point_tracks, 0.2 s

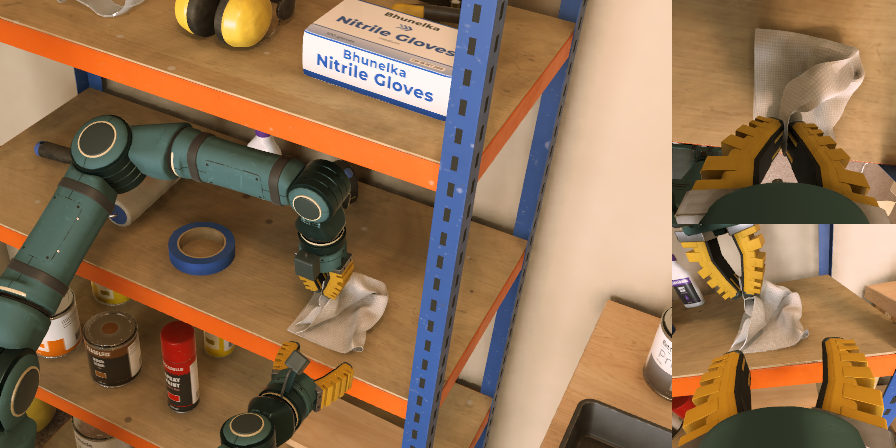R -26 203 1368, 44 -43 79, 89 32 -33, 61. L -16 91 1434, 3 70 72, 87 33 -36, 1. Camera 2006, 4 -78 -63
0: (276.7, 411.1, 1.274)
1: (292.6, 352.5, 1.382)
2: (342.1, 373.0, 1.355)
10: (320.8, 228.2, 1.348)
11: (330.3, 285.1, 1.430)
12: (318.2, 280.2, 1.438)

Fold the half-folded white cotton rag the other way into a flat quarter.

0: (270.7, 408.8, 1.277)
1: (287.5, 350.7, 1.384)
2: (335.8, 370.6, 1.358)
10: (326.2, 236.0, 1.343)
11: (335.5, 292.7, 1.425)
12: (323.2, 287.7, 1.433)
